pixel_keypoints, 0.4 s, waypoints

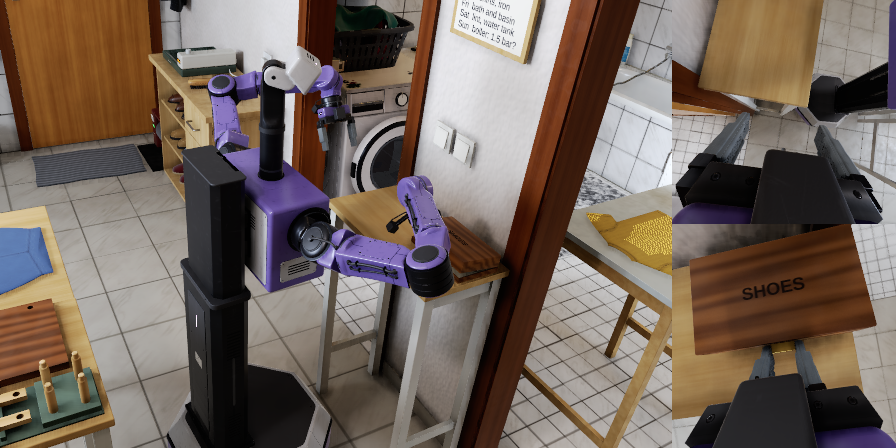R 266 59 1749, 31 68 67, 48 49 -73, 32. L 12 -255 2040, 18 98 9, -87 20 -45, 94. Base. Camera 1011, 8 -85 -53

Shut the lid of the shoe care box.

R584495505591536498595542511 L496326500 B500500500
